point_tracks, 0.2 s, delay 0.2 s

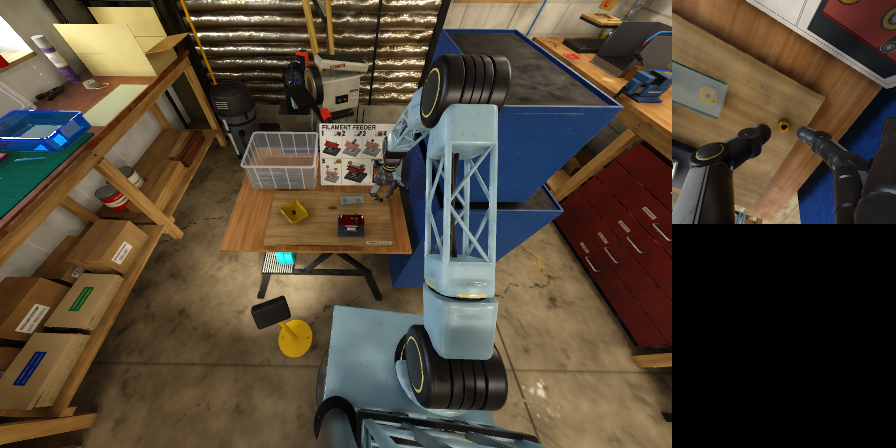R 226 -136 1092, 0 58 82, 91 -33 23, 33, tips 0 -29 176, 30 124 157, 0 27 178, -30 124 157. Camera 870, 0 -57 -82
0: (386.0, 176.8, 0.993)
1: (376.7, 196.8, 1.085)
2: (386.1, 193.5, 1.098)
3: (0.000, -0.029, 0.176)
4: (0.030, 0.124, 0.157)
5: (0.000, 0.027, 0.178)
6: (-0.030, 0.124, 0.157)

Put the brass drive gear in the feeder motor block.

0: (385.5, 178.8, 1.006)
1: (376.3, 198.4, 1.098)
2: (385.6, 195.1, 1.110)
3: (0.000, -0.030, 0.176)
4: (0.030, 0.124, 0.158)
